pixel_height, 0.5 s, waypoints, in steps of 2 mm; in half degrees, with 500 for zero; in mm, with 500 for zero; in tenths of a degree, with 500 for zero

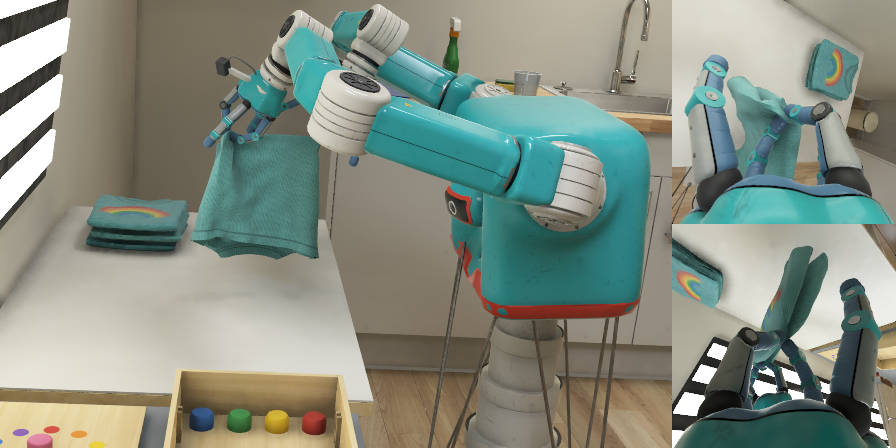R -7 323 1652, -46 88 -11, -6 -16 -99, 0, tips 0 -7 120, 75 0 122, 0 4 118, -85 0 118. L -150 324 1611, -53 82 21, -76 -57 31, 0, tips 0 10 121, 75 0 122, 0 -3 117, -76 0 122. Base. Camera 1343, 2 28 96, 100 -8 0

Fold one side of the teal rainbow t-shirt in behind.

R323137510509479504500t500522482i500500500m500473475r500500500 L245139510510481495500t500476481i500500500m500526476r500500500 B500500500
